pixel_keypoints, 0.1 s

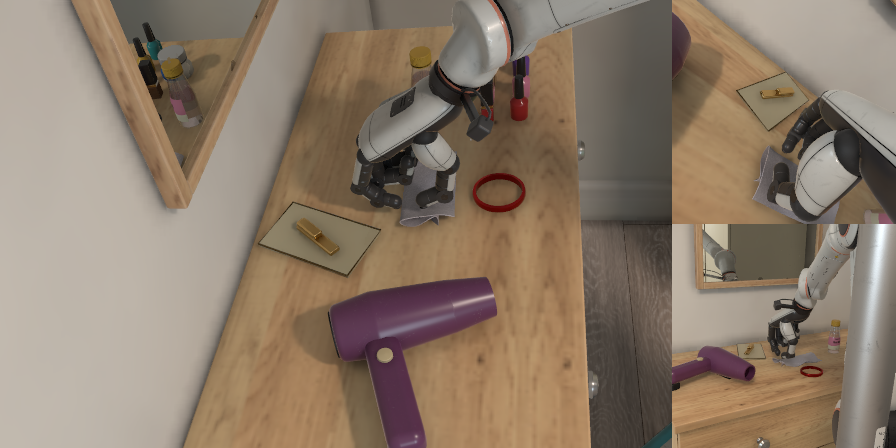R 105 -26 1071, 22 69 69, -96 3 28, 6, tips 25 47 155, 25 87 156, 9 62 100, -14 57 89, -30 55 80. Camera 1664, -17 -69 -70

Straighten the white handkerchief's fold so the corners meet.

R556376499584473498559475500t500494500i499505500m500500504r500500504l500500504
